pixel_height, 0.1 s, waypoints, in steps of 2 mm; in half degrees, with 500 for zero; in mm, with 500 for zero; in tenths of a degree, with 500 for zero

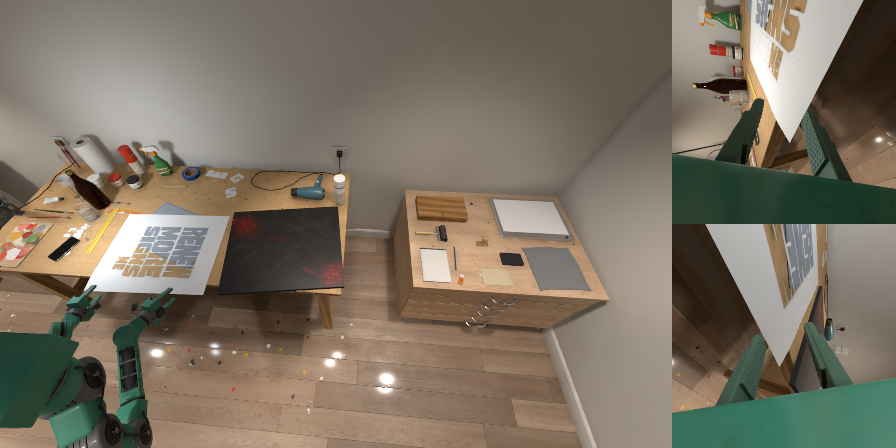R -793 1232 522, 24 41 88, 2 -91 42, 50. L -1164 1232 539, -16 41 90, -2 91 -42, 50. Base. Camera 2040, -2 80 60, 100 2 0

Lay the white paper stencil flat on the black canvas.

R179290382505500500500 L106288382506500499500 B500500500
